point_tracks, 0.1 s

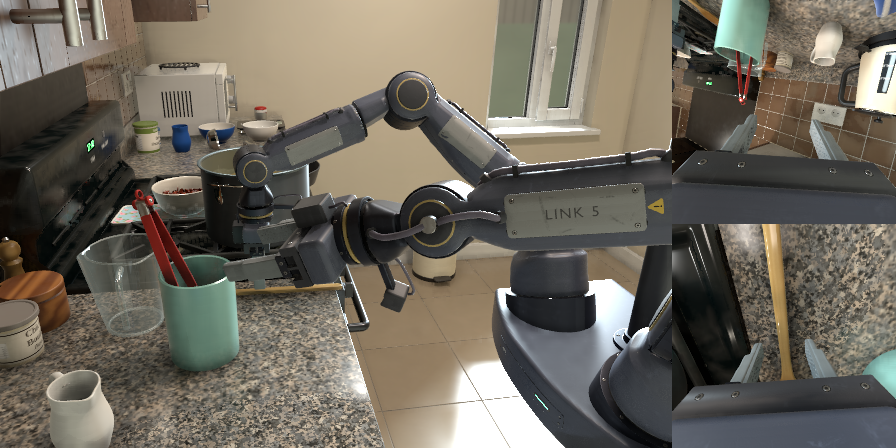R -150 101 1075, 0 93 38, 11 38 -92, 55. L -93 31 617, -87 17 46, -34 47 -81, 70. Camera 539, 0 -93 -38
0: (255.3, 217.7, 1.029)
1: (259.4, 265.6, 1.109)
2: (258.6, 283.1, 1.040)
10: (345.7, 234.0, 0.562)
11: (232.9, 272.4, 0.580)
12: (270.0, 231.4, 0.654)

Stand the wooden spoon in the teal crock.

0: (256.6, 227.6, 1.038)
1: (260.6, 274.5, 1.118)
2: (259.7, 292.5, 1.049)
10: (345.7, 233.9, 0.562)
11: (232.9, 272.3, 0.580)
12: (270.0, 231.3, 0.654)
